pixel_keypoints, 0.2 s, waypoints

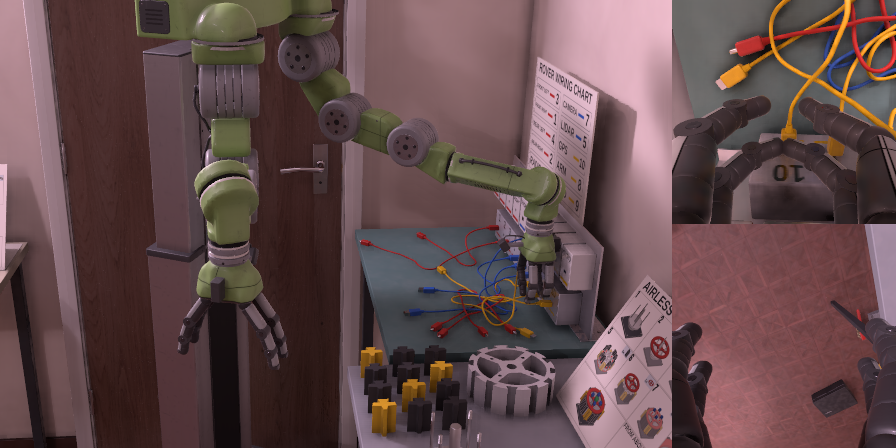R -158 190 1301, -1 93 37, 96 12 -27, 126, tips 18 -74 147, 18 74 147, -18 74 147, -18 -74 147. L 445 157 1919, 0 93 36, -9 -36 93, 21, tips 18 19 147, 18 -18 147, -18 -6 142, -18 6 141. Base. Camera 918, 1 -93 -37

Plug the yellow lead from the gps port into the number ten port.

R393577500352672500440694500 L694526492688593494692607490t500500500i500500500m500492504r500508504 B500500500
